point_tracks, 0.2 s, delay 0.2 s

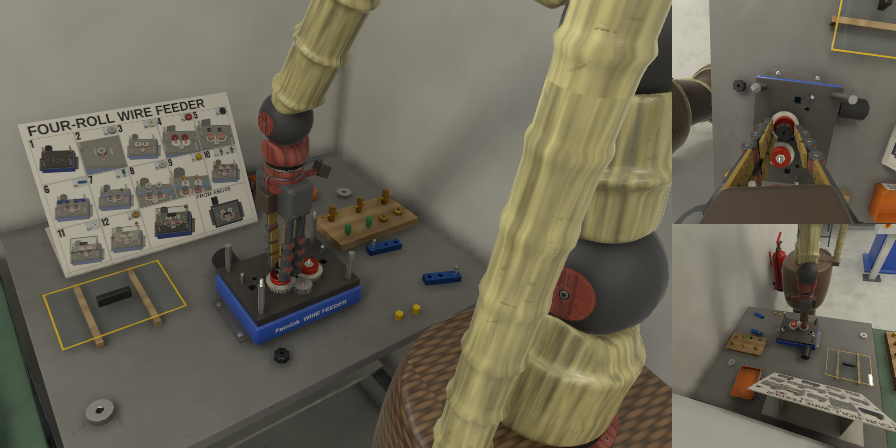R -97 68 960, -8 82 57, -69 -45 56, 33. Base. Camera 726, 8 -82 -57
0: (282.6, 204.7, 0.892)
1: (290.4, 268.3, 0.945)
2: (271.6, 253.7, 0.975)
base: (0.000, 0.000, 0.000)

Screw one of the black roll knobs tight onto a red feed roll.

0: (282.3, 205.1, 0.892)
1: (295.5, 261.5, 0.963)
2: (265.7, 260.9, 0.958)
